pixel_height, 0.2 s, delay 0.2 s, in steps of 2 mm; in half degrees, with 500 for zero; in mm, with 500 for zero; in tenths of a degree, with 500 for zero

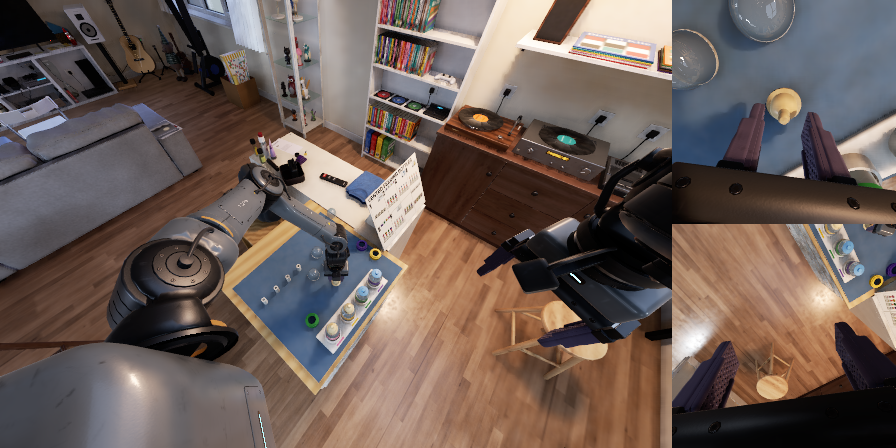R 253 312 97, 0 100 0, -42 0 91, 94. L 0 908 372, 0 100 0, 100 0 2, 38. Base. Camera 1737, 0 81 58, 100 0 0

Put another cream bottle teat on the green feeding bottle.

L335278409 B500500500
